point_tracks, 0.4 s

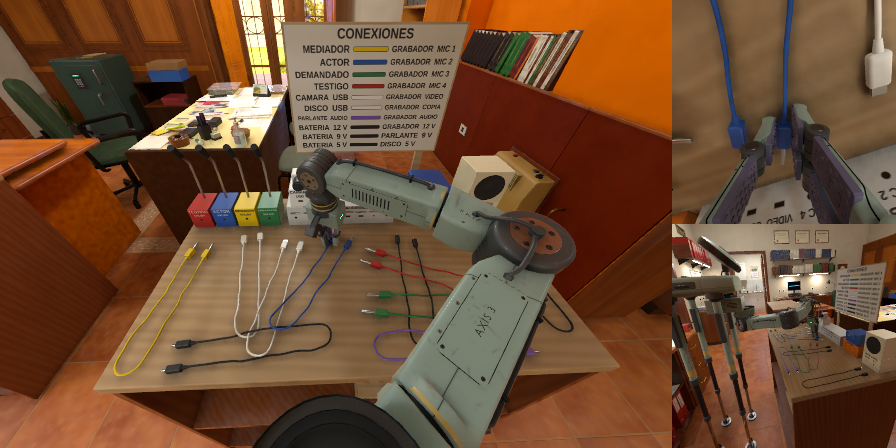R -13 42 685, 9 61 78, -90 -29 34, 14. Base. Head 0 41. Camera 505, 0 -75 -66
0: (325.1, 210.2, 0.591)
1: (335.8, 239.8, 0.679)
2: (325.2, 236.0, 0.690)
base: (0.000, 0.000, 0.000)
head: (0.001, 0.719)

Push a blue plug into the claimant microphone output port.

0: (324.5, 206.0, 0.578)
1: (334.7, 236.4, 0.667)
2: (325.3, 233.2, 0.677)
